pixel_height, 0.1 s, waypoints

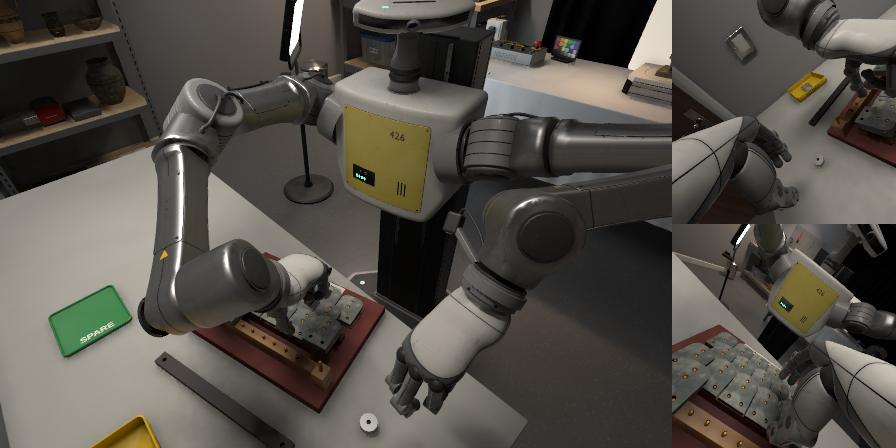R -74 497 387, 4 100 7, 53 -8 84, 61, tips 12 12 134, 26 89 135, 6 90 135, -11 44 68. L 93 462 240, 0 100 0, 79 0 61, 35, tips 14 -25 134, 25 -76 135, 7 -77 135, -11 -43 71. Base. Camera 589, -2 64 77, 100 4 0

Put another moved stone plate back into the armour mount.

R320320086500500501499t500500500i500500500m500499500r500499503 L422382127500500500501t500500499i500500500m500500499r500500500 B500500500
